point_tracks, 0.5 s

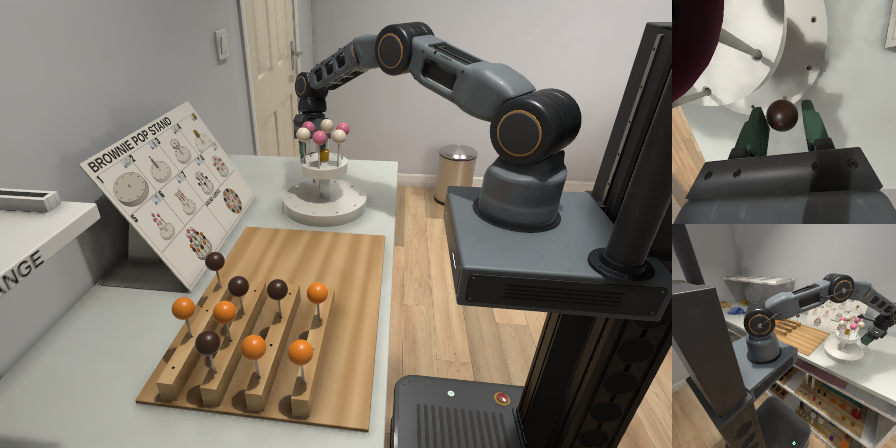R -63 -185 1185, 1 98 19, -100 -1 9, 42. Base. Camera 539, -1 -86 -50
0: (311.3, 111.6, 1.163)
1: (323.3, 156.2, 1.182)
2: (300.9, 156.3, 1.188)
base: (0.000, 0.000, 0.000)

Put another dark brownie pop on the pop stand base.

0: (312.0, 98.5, 1.144)
1: (322.9, 144.4, 1.165)
2: (300.1, 143.9, 1.169)
